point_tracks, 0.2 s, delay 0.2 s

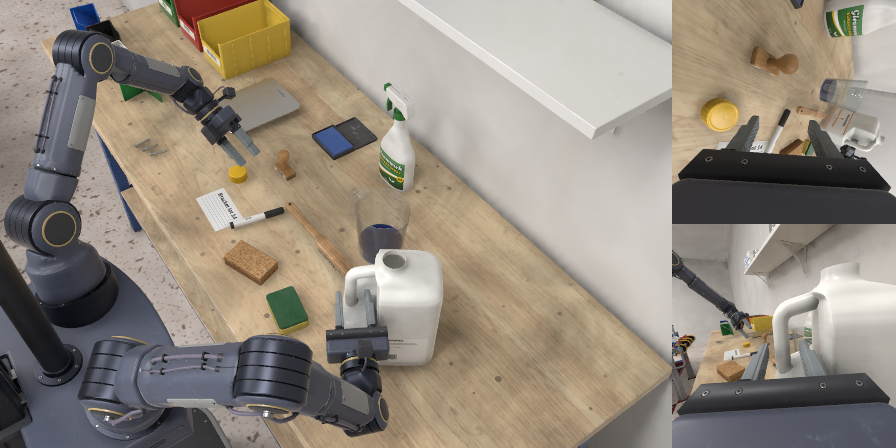R 32 140 1267, -6 -82 57, 100 -6 3, 43. L -217 -167 1642, 64 74 19, 52 -24 -82, 70. Camera 1218, -1 -66 -75
0: (357.4, 356.3, 1.199)
1: (335.5, 298.2, 1.267)
2: (368.9, 296.1, 1.268)
10: (212.9, 116.9, 1.619)
11: (253.9, 148.9, 1.605)
12: (238.7, 160.6, 1.679)

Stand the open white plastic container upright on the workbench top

0: (361.0, 381.2, 1.142)
1: (337.8, 322.9, 1.221)
2: (372.4, 320.7, 1.223)
10: (213.0, 116.9, 1.619)
11: (253.9, 148.9, 1.605)
12: (238.7, 160.6, 1.679)
